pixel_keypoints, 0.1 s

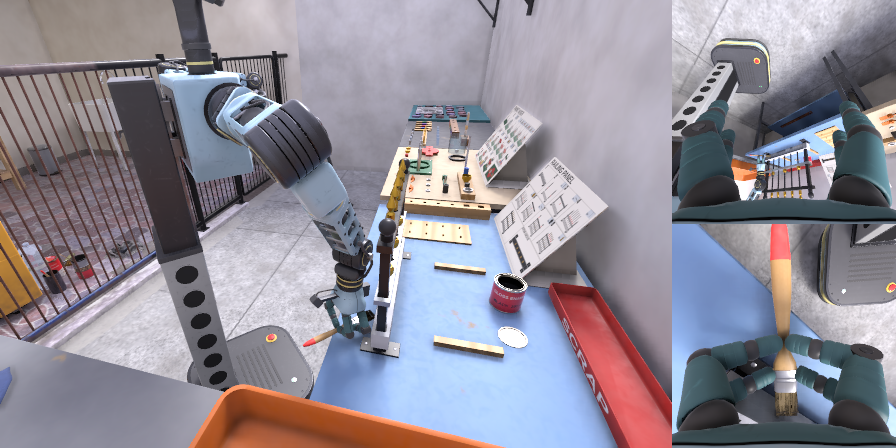R 20 254 776, -7 90 43, -46 -41 79, 1, tips 19 -9 108, 19 9 108, -19 18 108, -19 -16 108. L -296 -377 1389, 23 96 15, 84 -27 46, 112, tips 18 66 131, 19 -66 131, -19 -66 131, -19 66 131. Base. Camera 618, -3 -88 -47

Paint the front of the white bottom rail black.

R507617442504683449501676443t500509493i500485484m500481486r500517485 L423325500t500500500i500500500m500500500r500500500 B500500500
